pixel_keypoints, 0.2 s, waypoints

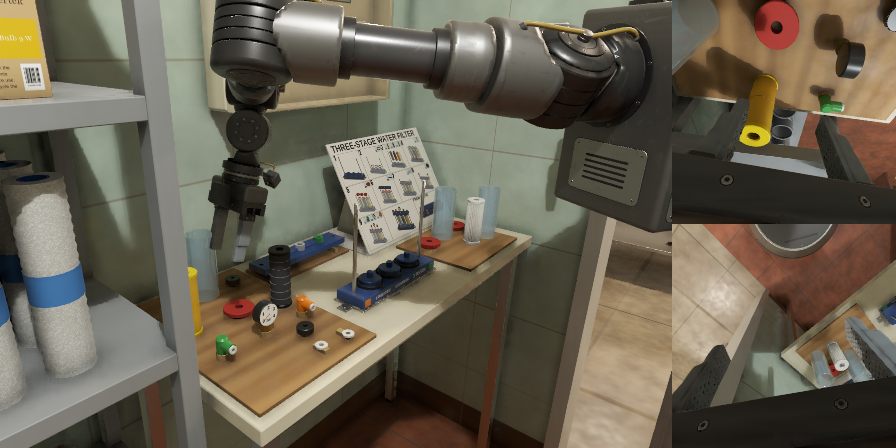R 576 -268 930, -1 94 34, -95 10 -30, 110. L -192 43 844, -22 97 13, 68 25 -69, 64. Base. Camera 481, 1 -94 -34

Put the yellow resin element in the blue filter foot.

R808193500 L380436483374548478354525484 B500500500
